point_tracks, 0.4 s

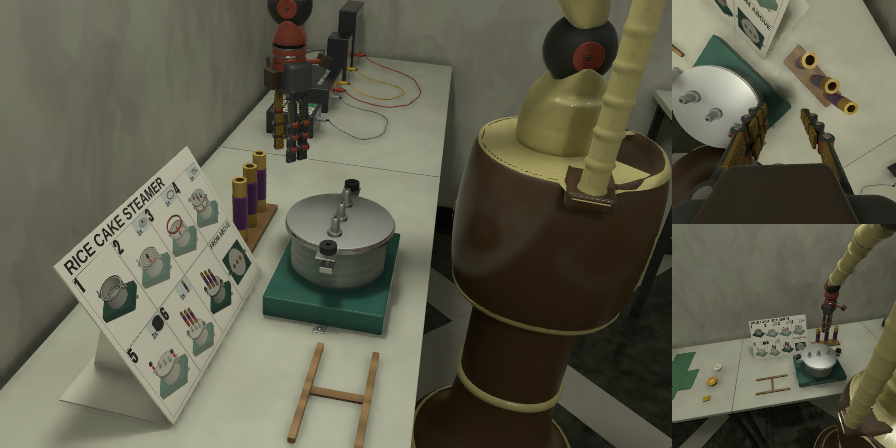R -99 -160 1257, -6 86 52, -58 -45 68, 55. Base. Camera 760, 6 -86 -51
0: (287.5, 87.3, 1.195)
1: (296.5, 151.1, 1.232)
2: (277.0, 137.9, 1.283)
base: (0.000, 0.000, 0.000)

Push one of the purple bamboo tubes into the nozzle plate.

0: (270.9, 85.7, 1.193)
1: (284.3, 148.3, 1.236)
2: (256.8, 137.7, 1.272)
